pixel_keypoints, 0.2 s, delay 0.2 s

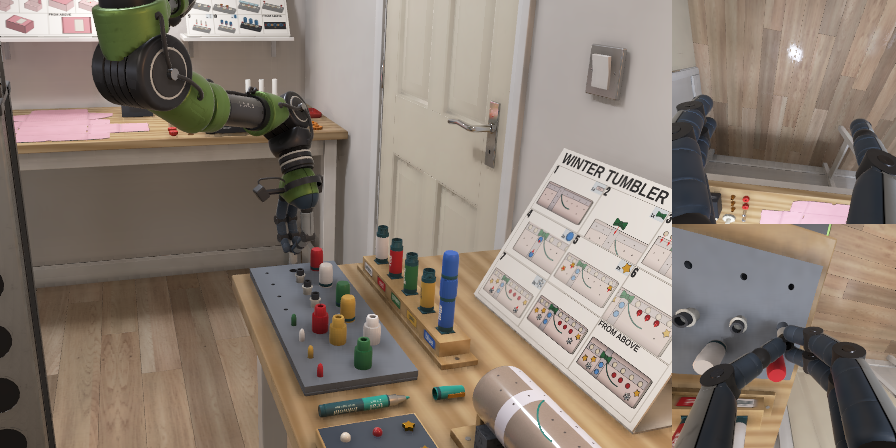R -76 39 1294, -9 90 43, -55 -41 73, 0, tips 0 -7 144, 12 8 147, -12 7 147. L -477 -364 1859, -2 94 33, -93 10 -35, 126, tips 0 75 145, 12 -74 147, -12 -74 147. Base. Camera 519, 2 -94 -33

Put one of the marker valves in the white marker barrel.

R463438500t500511495i500486494m500487494 L317225500292295500348293500 B500500500
